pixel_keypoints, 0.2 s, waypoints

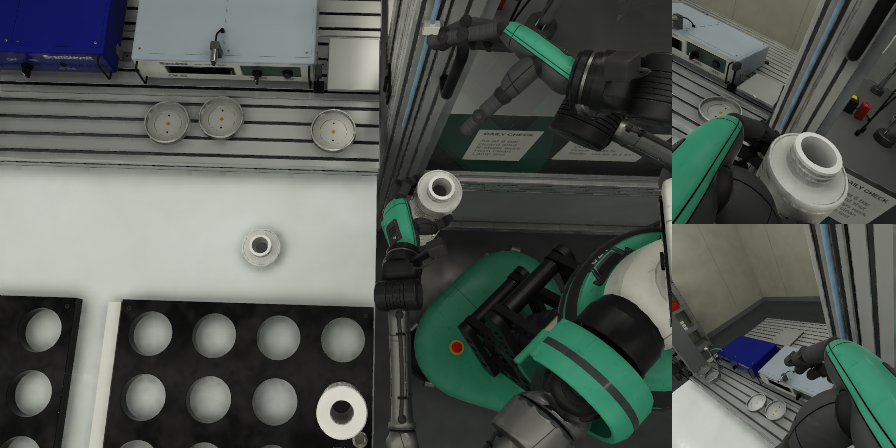R 144 -173 672, -81 34 48, -31 -94 13, 96, tips 15 -12 123, 21 106 124, 4 106 125, -13 107 122, -28 104 102. L 175 -43 1004, 67 -34 66, 59 78 -20, 74, tips 15 -4 125, 21 -93 126, 3 -92 125, -12 -87 122, -27 -89 109. Camera 2061, 0 -25 -97

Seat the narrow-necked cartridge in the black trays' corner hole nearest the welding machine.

R714215499632353499601225499 L545497455601489459574437457t503466496i500519500m501511499r500501500l500498500
